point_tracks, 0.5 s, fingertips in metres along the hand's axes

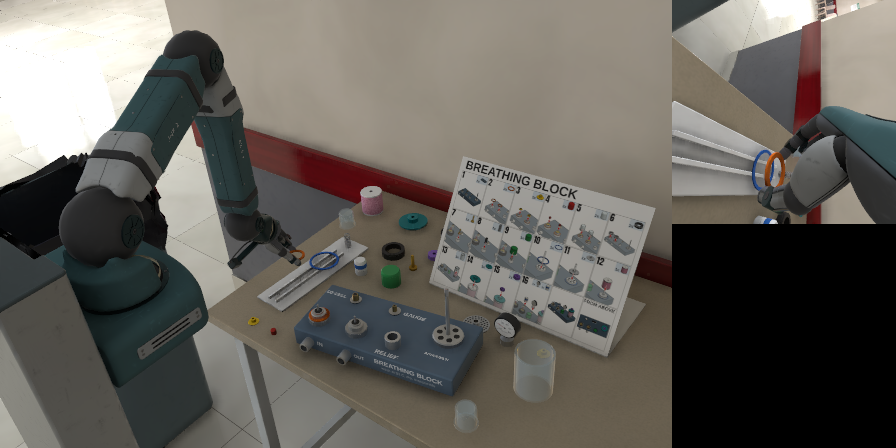R -99 69 1576, 61 58 54, -25 -51 82, 26, tips 15 17 124, 15 72 126, 6 44 63. Base. Camera 996, -12 -83 -54
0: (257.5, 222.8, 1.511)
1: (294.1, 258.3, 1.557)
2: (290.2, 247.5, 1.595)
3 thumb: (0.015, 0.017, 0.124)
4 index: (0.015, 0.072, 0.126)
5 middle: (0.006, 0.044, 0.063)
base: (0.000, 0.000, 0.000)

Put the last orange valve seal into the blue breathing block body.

0: (269.4, 227.6, 1.456)
1: (306.0, 264.5, 1.501)
2: (304.6, 256.5, 1.527)
3 thumb: (0.016, 0.025, 0.123)
4 index: (0.016, 0.065, 0.124)
5 middle: (0.006, 0.045, 0.063)
